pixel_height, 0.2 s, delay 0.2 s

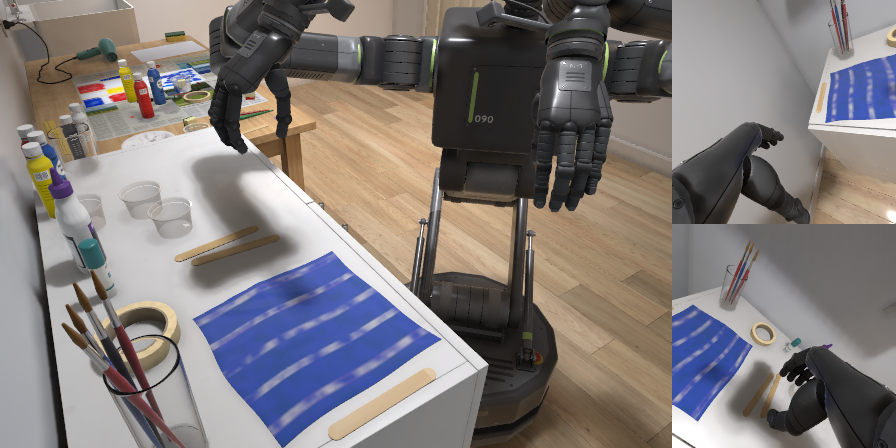R -117 283 624, 1 100 2, -81 2 -58, 50, tips 15 14 124, 21 79 126, 4 80 125, -12 79 122, -27 83 109. L 247 305 527, 0 100 0, 24 0 97, 96, tips 15 12 123, 21 -106 124, 4 -106 125, -13 -107 122, -28 -104 102. Camera 482, -2 58 82, 100 4 0

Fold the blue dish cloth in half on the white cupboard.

R292170179502557500496t500502500i500498499m500497500r500499500l500497500 L540175176500500500500
